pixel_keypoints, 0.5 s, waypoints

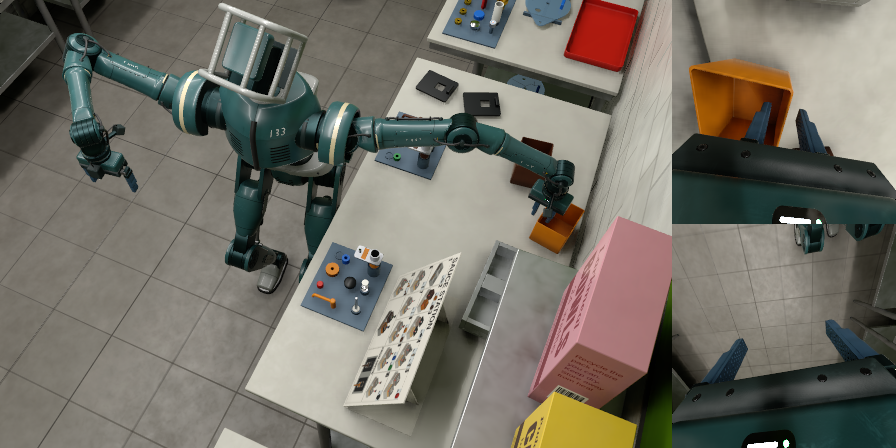R -601 -114 1687, 2 51 86, 96 24 -16, 110. L 615 -28 1859, 2 52 86, -81 -50 32, 36. Base. Camera 1679, -2 -51 -86

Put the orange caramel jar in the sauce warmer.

R264396500 L714453502695479502712493502 B501500500
